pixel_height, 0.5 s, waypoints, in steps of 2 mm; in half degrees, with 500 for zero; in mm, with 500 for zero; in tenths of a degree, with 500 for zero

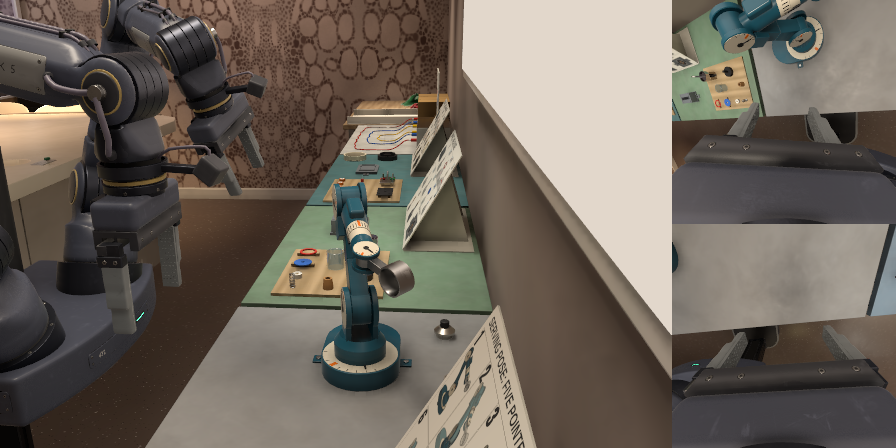R -211 276 630, 0 100 0, -15 0 -99, 110. L -155 228 1007, 28 92 28, -37 37 -85, 70. Base. Camera 1443, -1 30 95, 100 3 0

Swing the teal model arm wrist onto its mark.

R149296583 L266205584545541464500 B500500500
